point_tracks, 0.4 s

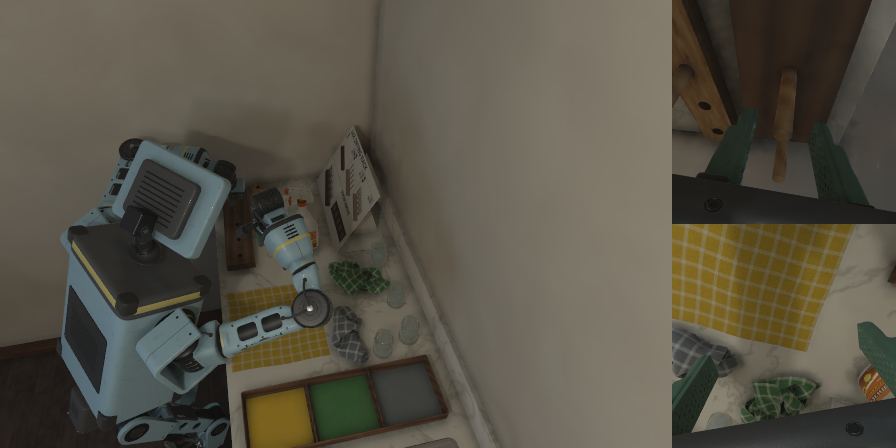R -185 89 1495, -1 70 71, -66 -54 52, 110. L -390 -104 1914, -3 34 94, -100 3 -4, 42. Base. Camera 1396, 1 -70 -71
0: (269.3, 224.6, 1.409)
1: (286.1, 265.6, 1.461)
2: (260.0, 240.7, 1.529)
10: (227.1, 182.7, 1.801)
11: (224.3, 195.9, 1.912)
12: (240.7, 195.4, 1.915)
base: (0.000, 0.000, 0.000)

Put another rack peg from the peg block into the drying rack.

0: (269.4, 224.7, 1.410)
1: (286.2, 265.6, 1.461)
2: (260.1, 240.8, 1.529)
10: (237.3, 173.6, 1.782)
11: (235.3, 187.0, 1.895)
12: (251.6, 187.5, 1.894)
